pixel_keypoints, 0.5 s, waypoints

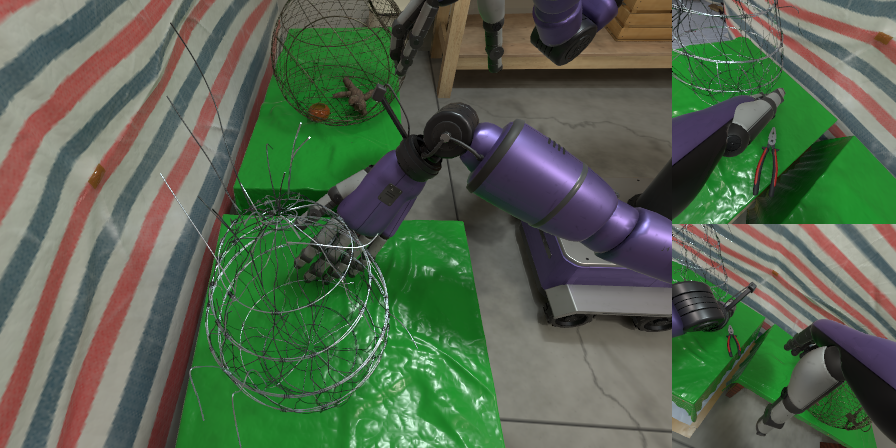R 242 -348 809, 5 64 77, -100 -3 9, 168, tips 26 -18 216, 37 182 218, 7 183 219, -22 184 213, -49 181 180. L -3 -53 894, -39 -3 92, 45 -88 17, 52, tips 97 -182 130, 47 -251 169, 7 -268 178, -31 -254 170, -70 -215 149. Camera 762, -5 -64 -77

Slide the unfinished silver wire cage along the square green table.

R621169500654259500566260500 L520466494505447496491490494t500500500i500500500m500499499r500500500l500500500
